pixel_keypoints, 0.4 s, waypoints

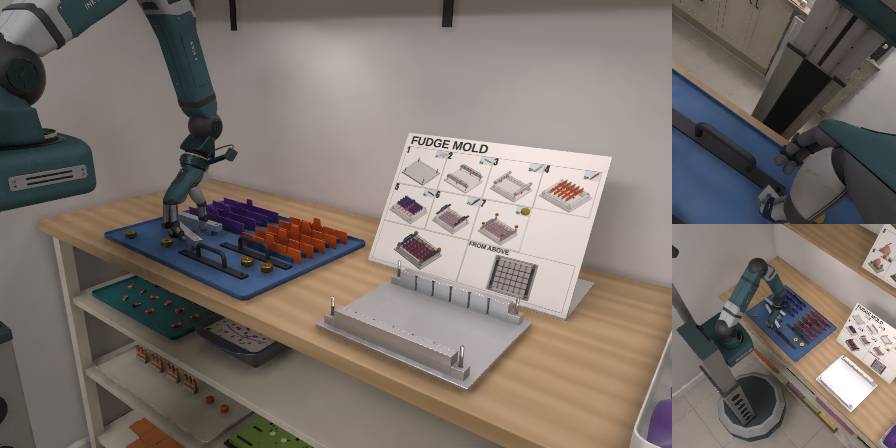R -321 13 1180, 19 92 33, -67 37 -64, 39, tips 15 20 124, 24 75 125, 7 74 125. Base. Camera 1309, 0 -95 -33

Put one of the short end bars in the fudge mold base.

R335416540361487520341497527t501507499i500496500m500496499 B500500500
